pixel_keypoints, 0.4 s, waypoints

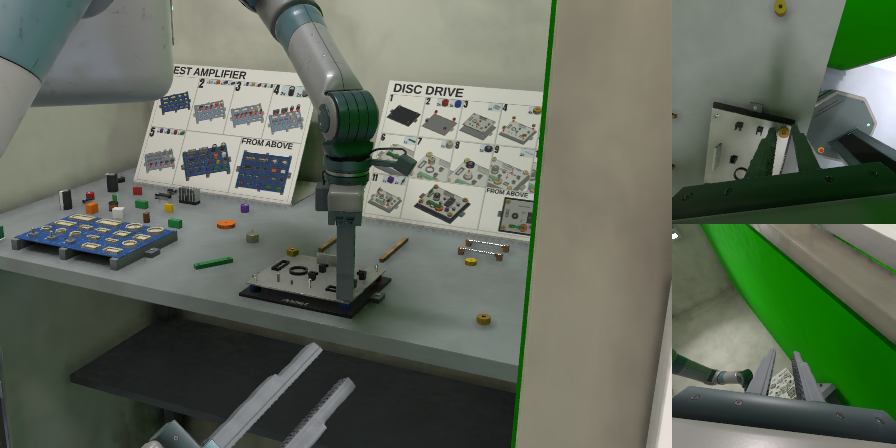R -12 131 696, 65 -62 44, 69 73 2, 30. L 14 94 1210, -1 95 32, -6 31 -95, 28. Base. Camera 512, 1 -95 -31

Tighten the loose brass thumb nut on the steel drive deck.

L510478500508595511509588489 B500500500
